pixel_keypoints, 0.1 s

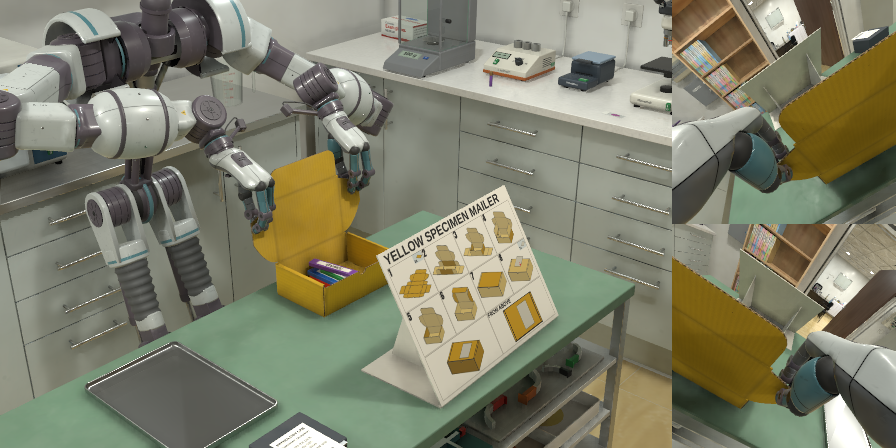R -167 -2 2002, 10 93 36, 71 19 -68, 0, tips 21 47 153, 30 65 154, 6 67 153. L 36 -93 2184, 9 93 36, -69 -20 70, 0, tips 22 -47 152, 30 -65 154, 6 -66 154. Base. Camera 1905, -2 -91 -42

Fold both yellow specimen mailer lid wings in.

R416418499420497499426498500t502516495i499489496m500496498 L511368499512439499518442499t501485494i499510495m500505497 B500500500
